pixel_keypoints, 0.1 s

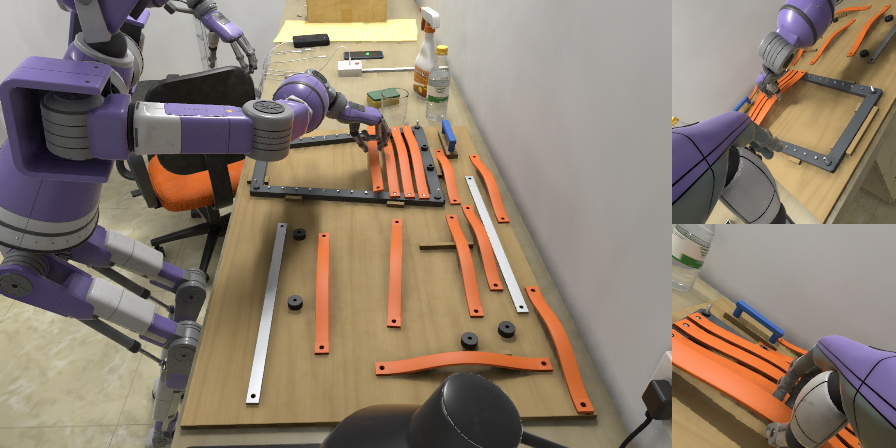R 94 -198 1305, 27 76 59, 96 -23 -14, 19, tips 16 28 124, 24 63 125, 6 62 125, -10 36 63. L -282 -418 1374, 3 79 61, -90 -24 36, 96, tips 15 12 123, 21 -106 124, 4 -106 125, -13 -107 122. Base. Camera 1479, -3 -79 -61

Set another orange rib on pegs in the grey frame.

R525322501531388500541384502t500511497i500496499m500493497r500500500 L386196500
